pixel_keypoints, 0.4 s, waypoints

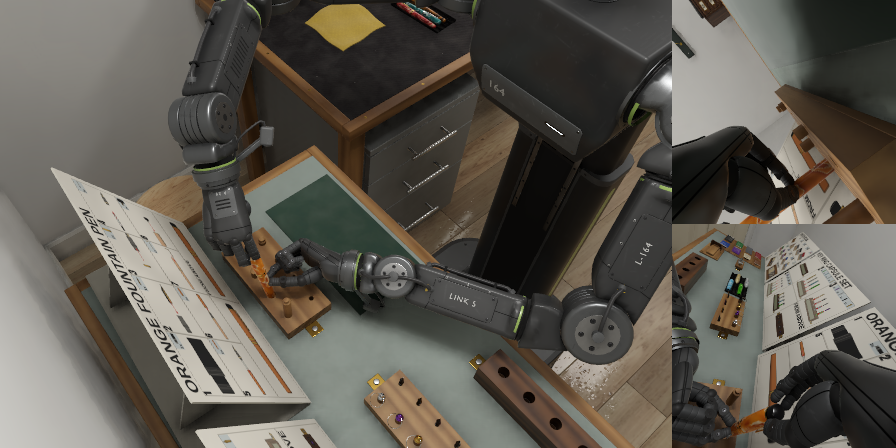R -129 33 889, 10 53 84, 17 82 -54, 16, tips 13 25 105, 20 53 106, 6 55 106, -8 33 54, -17 32 49. L -102 89 977, -90 41 -12, 41 75 -53, 0, tips 13 -35 103, 14 -47 105, 5 -37 58, -8 -34 52, -18 -34 47. Base. Camera 917, 0 -58 -81

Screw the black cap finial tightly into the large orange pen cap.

R391462501410526494417539504t500510497i499492498m500494498r500501500l500501500 L501537498437590499433575498t500496499i501506498m500500499r500500500l501500500 B500500500
